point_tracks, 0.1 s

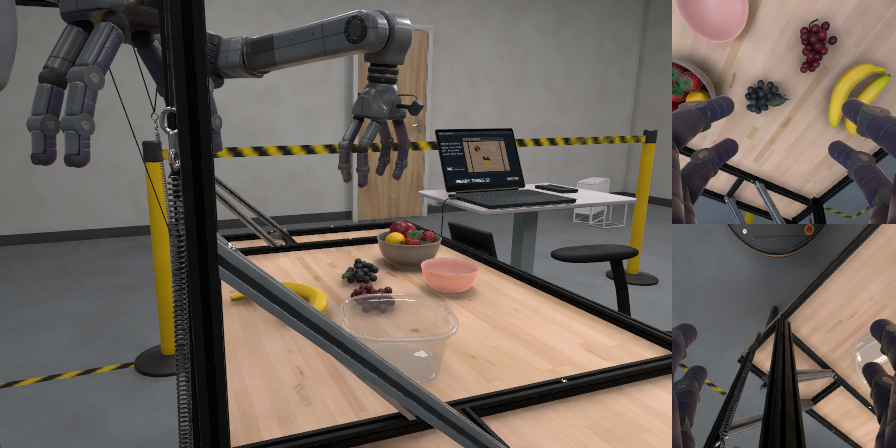R -201 -83 502, 1 98 21, 44 -19 87, 151, tips 22 -87 176, 22 87 176, -22 87 176, -22 -87 176. L 76 -104 1002, -7 95 31, -65 19 -73, 96, tips 22 61 176, 22 -54 176, -22 -54 176, -22 54 176. Camera 374, -1 -98 -22
0: (127.4, 17.0, 0.476)
1: (60.8, 147.0, 0.427)
2: (196.6, 138.3, 0.577)
3: (0.022, -0.087, 0.176)
4: (0.022, 0.087, 0.176)
5: (-0.022, 0.087, 0.176)
6: (-0.022, -0.087, 0.176)
10: (378.1, 112.2, 0.964)
11: (354.5, 175.4, 0.959)
12: (388.6, 168.8, 1.044)
13: (0.022, 0.061, 0.176)
14: (0.022, -0.054, 0.176)
15: (-0.022, -0.054, 0.176)
16: (-0.022, 0.054, 0.176)

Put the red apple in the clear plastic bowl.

0: (127.1, 16.9, 0.476)
1: (60.3, 146.9, 0.427)
2: (196.3, 138.2, 0.577)
10: (391.2, 118.7, 0.991)
11: (367.2, 179.4, 0.998)
12: (400.7, 173.0, 1.068)
13: (0.022, 0.052, 0.176)
14: (0.022, -0.052, 0.176)
15: (-0.022, -0.052, 0.176)
16: (-0.022, 0.052, 0.176)
